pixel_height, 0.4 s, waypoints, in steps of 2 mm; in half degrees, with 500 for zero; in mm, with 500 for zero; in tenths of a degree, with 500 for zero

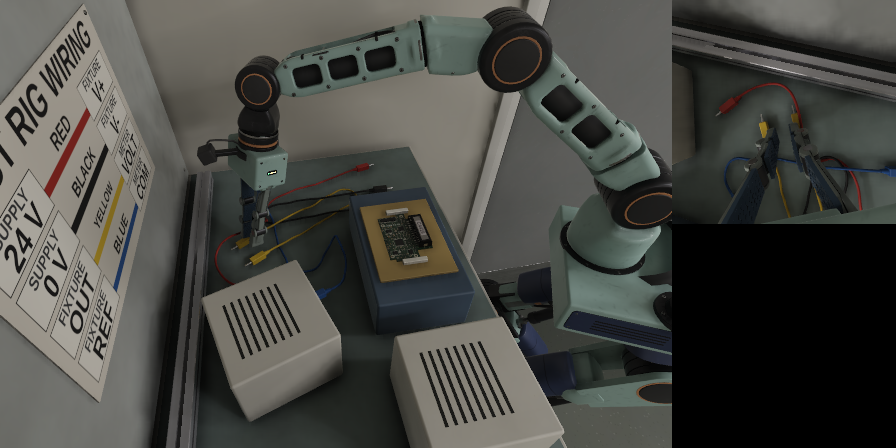R -177 552 533, -20 97 -17, -62 0 78, 19. Base. Camera 1447, -3 71 70, 100 4 0

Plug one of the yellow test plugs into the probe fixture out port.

R245231439500500500500 B500500500
